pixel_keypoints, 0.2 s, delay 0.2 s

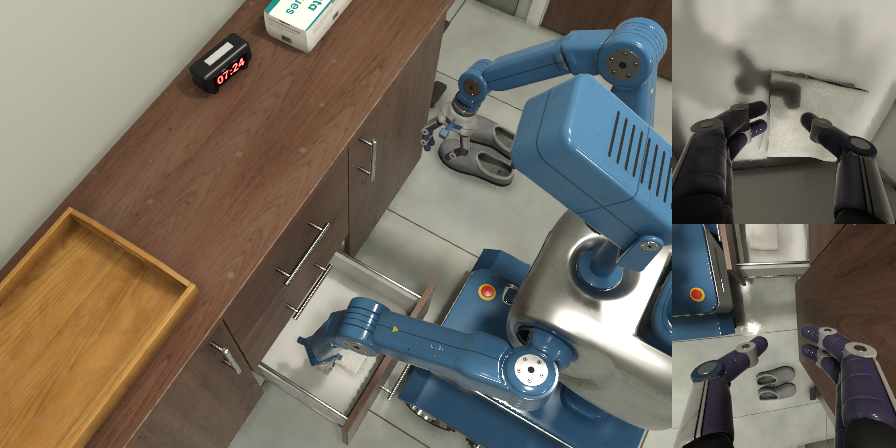R 252 -180 1580, -23 54 81, -82 -55 13, 36, tips 0 -27 145, 12 26 147, -12 26 146. L -10 362 1829, 13 24 96, 43 -89 16, 37, tips 0 27 145, 12 -26 146, -12 -27 147. Camera 1955, -2 -44 -90

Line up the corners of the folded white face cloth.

R621338500613398500592377500t500500500i500501500m500501500 L493693505504684503495707505t500500500i500501501m500500500
